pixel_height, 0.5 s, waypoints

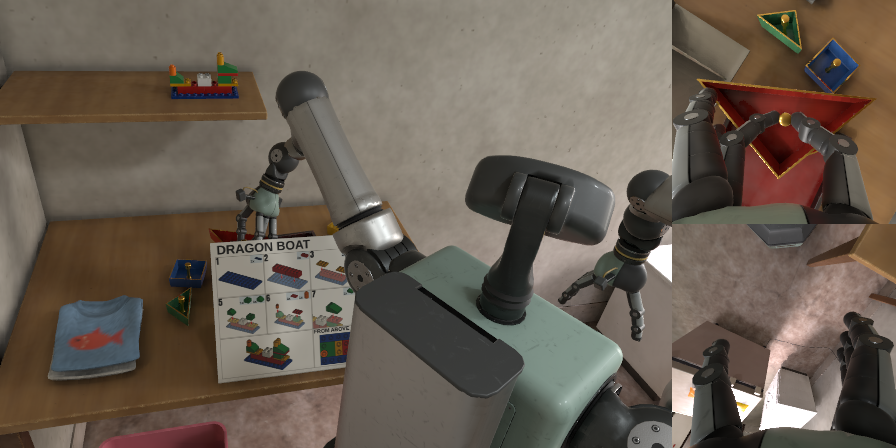R 614 713 814, 0 100 0, -66 0 75, 126, tips 0 -75 145, 23 74 147, 0 74 147, -23 74 147. L -166 794 1097, -37 87 -33, -66 0 75, 10, tips 0 16 144, 23 -80 145, 0 -12 146, -23 -80 145. Base. Camera 929, 5 55 83, 100 -8 0

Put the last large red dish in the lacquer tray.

Ri500500500m500500500r500500500 L272240146499418499490t500490496i500500500m500516493r500500500 B500500500
